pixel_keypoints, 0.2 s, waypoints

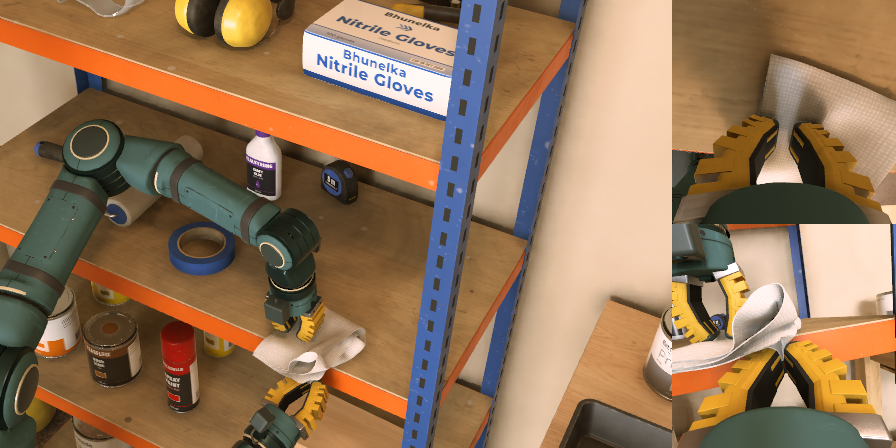R -36 243 1410, 61 -69 39, 78 42 -47, 1. L -61 157 1458, 3 69 72, 87 33 -36, 14. Camera 2006, 4 -78 -63

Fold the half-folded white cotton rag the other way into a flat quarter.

R424833500471736499479744501 L455576501468656502452646501
